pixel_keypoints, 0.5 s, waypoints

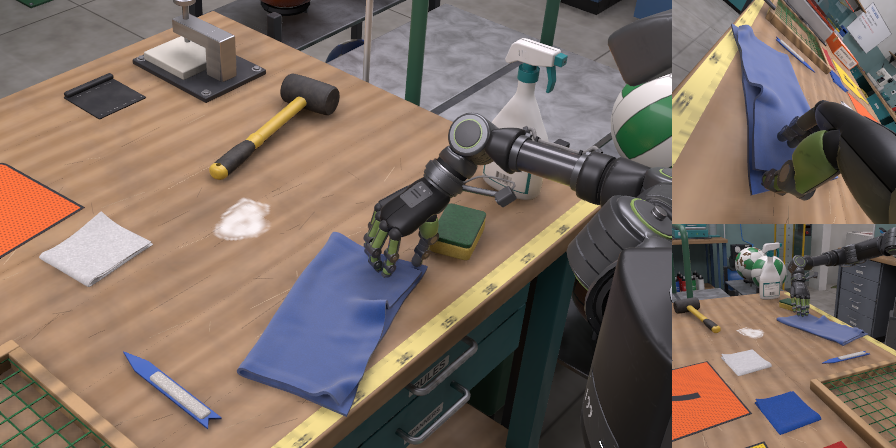R 95 57 1494, -10 82 57, -88 19 -43, 42, tips 16 20 114, 24 77 114, 6 80 114, -11 80 111, -28 81 98. Camera 977, 2 -79 -61

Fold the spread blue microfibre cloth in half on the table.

R572459501579552501546565503t500502500m500498500r500497500l500497501
